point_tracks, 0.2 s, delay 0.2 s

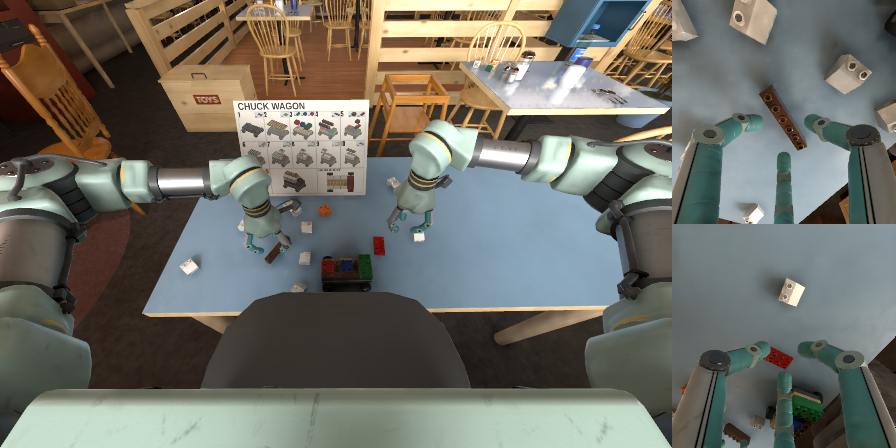R 186 1 608, 0 62 79, -5 79 -62, 37, tips 0 -27 147, 23 13 146, -23 14 146. L -179 57 633, 0 62 79, 87 39 -31, 54, tips 0 35 147, 30 -18 146, -30 -18 147. Base. Head 0 52. Camera 1292, 0 -62 -79
0: (416.4, 191.0, 0.513)
1: (402.2, 215.2, 0.626)
2: (405.1, 231.7, 0.590)
3: (0.000, -0.027, 0.147)
4: (0.023, 0.013, 0.146)
5: (-0.023, 0.014, 0.146)
10: (260.7, 215.9, 0.538)
11: (282.1, 248.8, 0.621)
12: (261.7, 237.8, 0.644)
13: (0.000, 0.035, 0.147)
14: (0.030, -0.018, 0.146)
15: (-0.030, -0.018, 0.147)
base: (0.000, 0.000, 0.000)
head: (-0.001, 0.901)

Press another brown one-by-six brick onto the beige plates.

0: (416.5, 191.0, 0.513)
1: (402.2, 215.1, 0.626)
2: (405.2, 231.8, 0.590)
4: (0.022, 0.014, 0.147)
10: (261.8, 221.9, 0.551)
11: (282.6, 253.3, 0.634)
12: (262.6, 242.4, 0.656)
head: (0.002, 0.900)
